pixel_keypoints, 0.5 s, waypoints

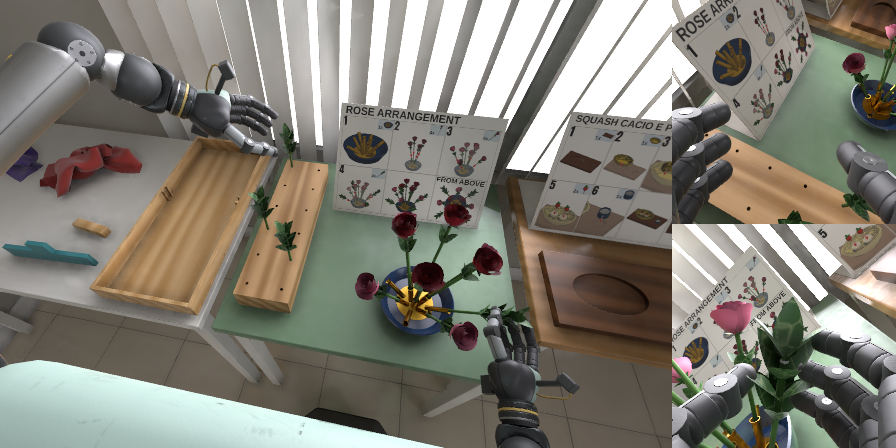R 333 191 628, 18 -79 59, 76 49 42, 28, tips 0 -29 144, 23 27 146, 0 17 147, -23 10 146. L -139 -179 642, 79 22 58, 22 78 -59, 74, tips 0 47 145, 23 -45 147, 0 -45 147, -23 -45 146. Base. Camera 739, 0 -60 -80

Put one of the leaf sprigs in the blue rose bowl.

R674741507660639512669648502t500508498i500495499m500493498r500497499 L371329500433387503429347497t500500500i500500500m500500500r500499500 B500500500
